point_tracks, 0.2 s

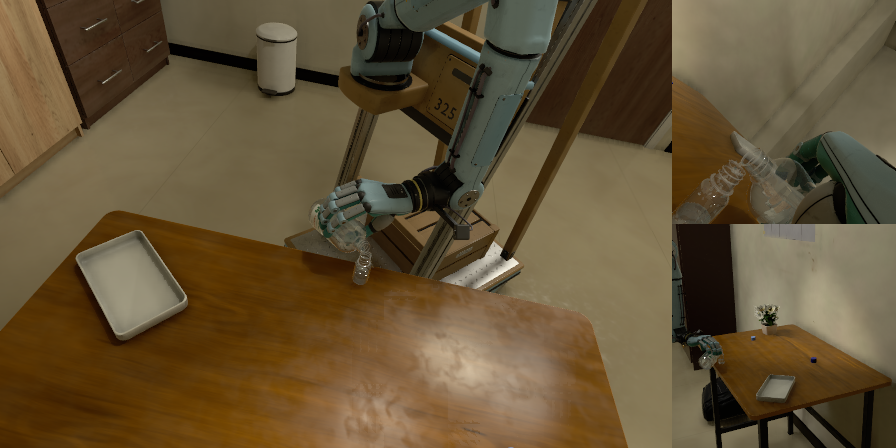R 6 17 713, -76 57 32, -57 -34 -75, 48, tips 17 14 124, 21 76 125, 3 78 125, -12 80 122, -28 76 109. Camera 576, 10 -70 -71
0: (392.9, 192.5, 0.675)
1: (348.8, 238.8, 0.739)
2: (327.1, 226.5, 0.688)
3: (0.017, 0.014, 0.124)
4: (0.021, 0.076, 0.125)
5: (0.003, 0.078, 0.125)
6: (-0.012, 0.080, 0.122)
7: (-0.028, 0.076, 0.109)

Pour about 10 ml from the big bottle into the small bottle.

0: (393.1, 192.4, 0.674)
1: (346.7, 237.5, 0.733)
2: (329.6, 227.8, 0.693)
3: (0.017, 0.045, 0.117)
4: (0.021, 0.059, 0.122)
5: (0.004, 0.068, 0.123)
6: (-0.013, 0.078, 0.121)
7: (-0.028, 0.075, 0.109)
